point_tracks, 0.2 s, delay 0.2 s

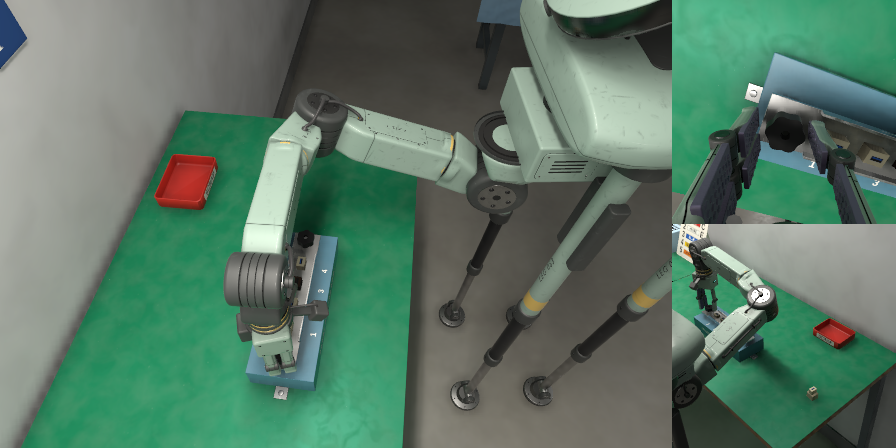R -94 212 781, 1 58 82, -20 -80 57, 44. Base. Camera 857, -2 -58 -81
0: (269.5, 320.4, 0.683)
1: (281.3, 368.3, 0.763)
2: (276.4, 331.9, 0.799)
base: (0.000, 0.000, 0.000)

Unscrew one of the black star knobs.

0: (269.1, 319.9, 0.682)
1: (264.1, 363.1, 0.767)
2: (292.7, 336.3, 0.793)
